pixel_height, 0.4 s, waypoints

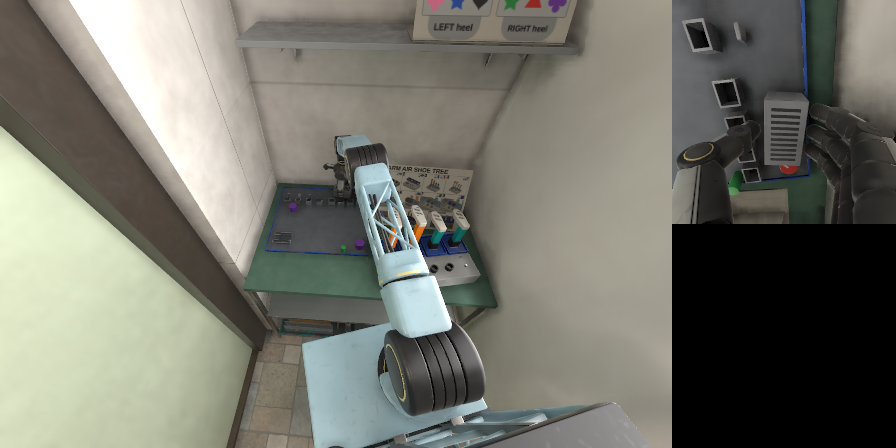R 37 900 998, 1 100 3, 22 -3 98, 62, tips 0 -44 176, 30 42 178, 0 41 178, -30 42 178. Base. Camera 952, 0 77 64, 100 0 0

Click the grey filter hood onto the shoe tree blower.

R342188052500500500484t500509500i500491500m500491500r500491500 B500500500
